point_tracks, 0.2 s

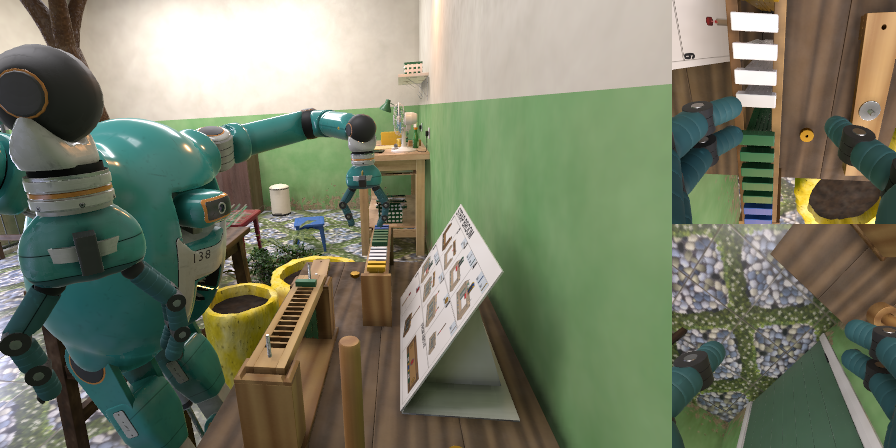R -207 127 365, 5 96 28, 81 -21 55, 84, tips 0 -51 145, 12 50 147, -12 50 147. L 78 -9 1030, 7 96 27, -99 2 17, 58, tips 0 38 145, 12 -37 147, -12 -38 147. Base. Camera 504, -6 -96 -28
0: (82.7, 237.1, 0.331)
1: (45.2, 383.6, 0.336)
2: (170.7, 339.0, 0.393)
3: (0.000, -0.051, 0.145)
4: (0.012, 0.050, 0.147)
5: (-0.012, 0.050, 0.147)
10: (362.5, 174.0, 0.997)
11: (349.9, 219.8, 1.036)
12: (379.7, 219.1, 1.023)
13: (0.000, 0.038, 0.145)
14: (0.012, -0.037, 0.147)
15: (-0.012, -0.038, 0.147)
base: (0.000, 0.000, 0.000)

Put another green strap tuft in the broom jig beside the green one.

0: (82.7, 237.0, 0.331)
1: (44.7, 383.7, 0.336)
2: (171.0, 339.0, 0.393)
4: (0.012, 0.050, 0.146)
5: (-0.012, 0.051, 0.146)
10: (371.2, 173.3, 1.037)
11: (358.5, 217.3, 1.077)
12: (387.3, 216.8, 1.064)
13: (0.000, 0.039, 0.146)
15: (-0.012, -0.037, 0.147)
